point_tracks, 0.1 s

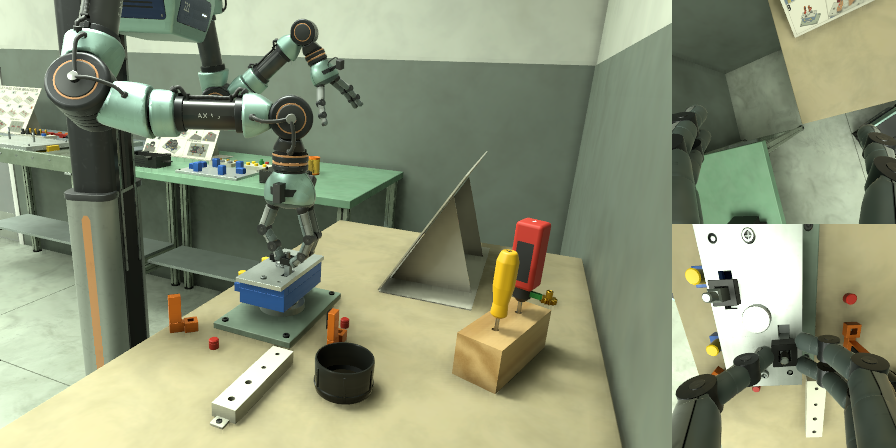R -83 53 840, -5 96 28, 92 15 -35, 18, tips 0 -17 145, 12 18 147, -12 18 146. L 14 -325 1395, 43 87 25, -64 49 -59, 126, tips 0 75 145, 12 -74 147, -12 -74 147. Base. Camera 418, 5 -96 -28
0: (288.8, 185.9, 0.806)
1: (277.5, 251.7, 0.846)
2: (296.8, 255.5, 0.833)
3: (0.000, -0.017, 0.145)
4: (0.012, 0.018, 0.147)
5: (-0.012, 0.018, 0.146)
10: (321.7, 70.9, 1.365)
11: (323.2, 119.4, 1.352)
12: (355.3, 101.8, 1.439)
13: (0.000, 0.075, 0.145)
14: (0.012, -0.074, 0.147)
15: (-0.012, -0.074, 0.147)
base: (0.000, 0.000, 0.000)

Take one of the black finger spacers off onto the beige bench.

0: (290.4, 173.0, 0.802)
1: (282.6, 240.5, 0.839)
2: (294.6, 242.7, 0.831)
3: (0.000, -0.010, 0.142)
4: (0.012, 0.011, 0.145)
5: (-0.012, 0.013, 0.145)
10: (321.6, 70.9, 1.365)
11: (323.1, 119.4, 1.351)
12: (355.3, 101.8, 1.438)
